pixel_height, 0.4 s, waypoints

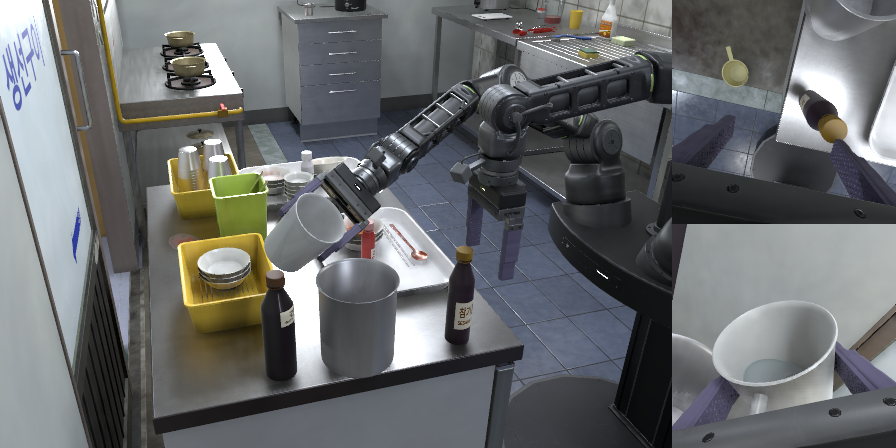R -63 537 1004, -69 32 -65, -65 -67 36, 97. L 259 560 956, 0 100 0, -27 0 96, 110. Camera 777, -1 46 89, 100 1 0

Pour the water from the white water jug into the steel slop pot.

R305232240503500505491 L488254217500500500500
